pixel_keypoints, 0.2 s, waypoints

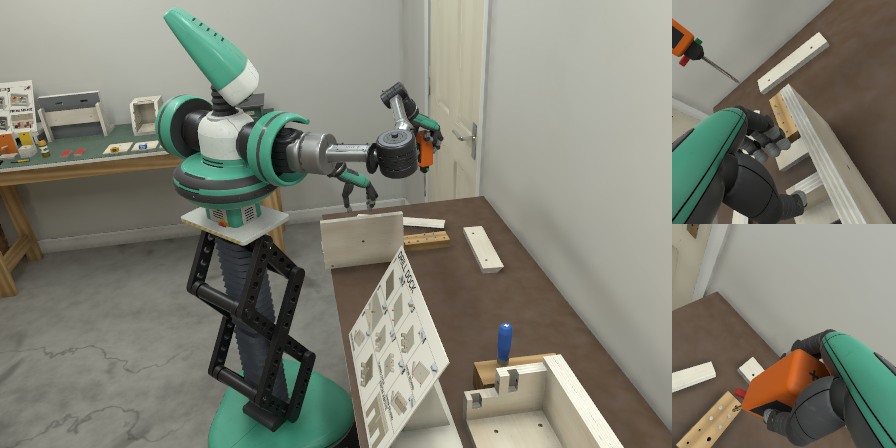R 276 -231 1704, 8 87 48, 93 -24 27, 36, tips 15 23 124, 24 73 125, 7 74 125, -10 43 56, -22 41 51. L 75 -53 1728, 8 87 48, -99 11 -4, 47, tips 15 -16 124, 21 -78 126, 4 -78 125, -13 -78 121, -27 -80 109. Base. Camera 971, -8 -88 -48

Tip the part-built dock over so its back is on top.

R587340505581397506593393503t504534488i498481495m499484494r500500500l500500501 L520421499511476499534471500t500500500i500499500m500500500r500500500l500501500 B500500500
